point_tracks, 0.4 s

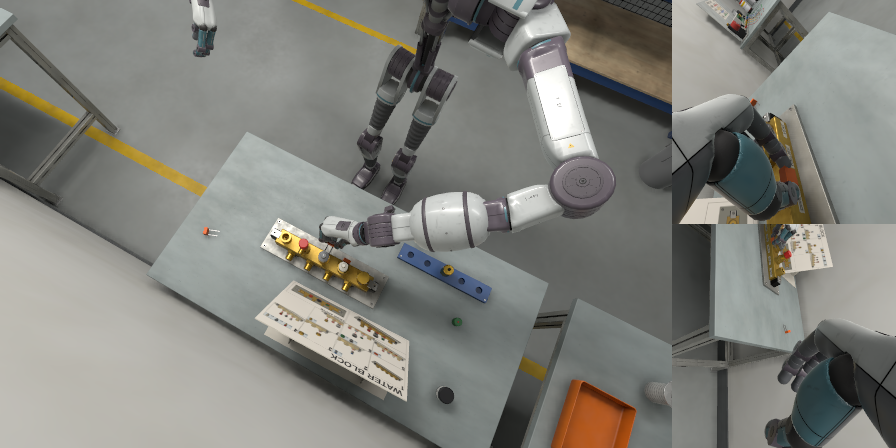R -439 -579 1169, -48 42 77, 35 90 -27, 48, tips 22 24 153, 30 92 155, 6 92 154. L -14 60 1165, -19 48 86, 91 42 -3, 7, tips 23 -39 153, 26 -77 155, 9 -56 79. Camera 1219, 2 -30 -95
0: (205.7, 9.6, 1.077)
1: (195.2, 34.0, 1.178)
2: (200.5, 50.3, 1.160)
3: (0.022, 0.024, 0.153)
4: (0.030, 0.092, 0.155)
5: (0.006, 0.092, 0.154)
10: (338.0, 223.6, 1.062)
11: (334.5, 243.4, 1.164)
12: (326.8, 239.9, 1.165)
13: (0.023, -0.039, 0.153)
14: (0.026, -0.077, 0.155)
15: (0.009, -0.056, 0.079)

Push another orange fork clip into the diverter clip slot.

0: (205.7, 9.6, 1.077)
1: (195.2, 34.0, 1.178)
2: (200.6, 50.2, 1.160)
10: (337.0, 225.5, 1.060)
11: (332.6, 244.8, 1.163)
12: (326.9, 242.2, 1.163)
13: (0.028, -0.067, 0.143)
14: (0.028, -0.050, 0.143)
